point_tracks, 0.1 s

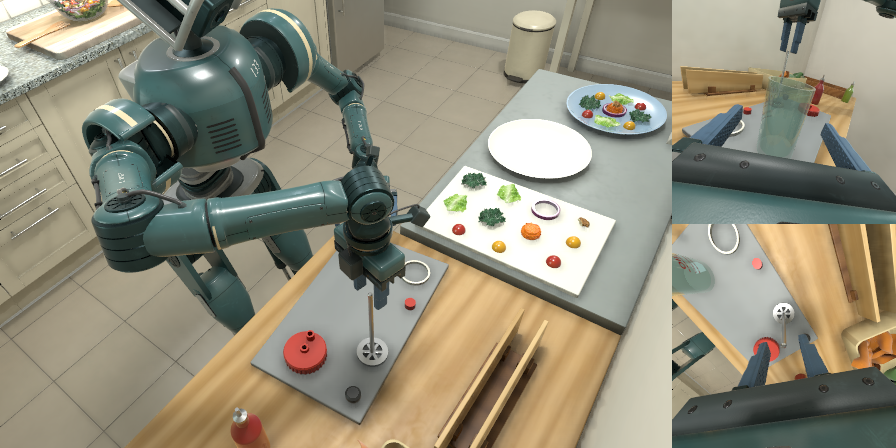R 55 109 805, 7 70 71, 61 53 -59, 41. L 64 -10 1076, -4 71 -70, -100 2 8, 110. Base. Camera 1715, -7 -70 -71
0: (367.2, 239.8, 0.720)
1: (357.2, 279.2, 0.823)
2: (381.5, 302.1, 0.787)
10: (364.4, 182.1, 1.161)
11: (334.4, 219.1, 1.081)
12: (394.7, 217.9, 1.071)
base: (0.000, 0.000, 0.000)

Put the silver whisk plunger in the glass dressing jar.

0: (367.4, 244.5, 0.727)
1: (357.5, 282.9, 0.830)
2: (381.6, 305.7, 0.794)
10: (364.2, 187.6, 1.151)
11: (333.9, 225.4, 1.072)
12: (394.7, 224.2, 1.062)
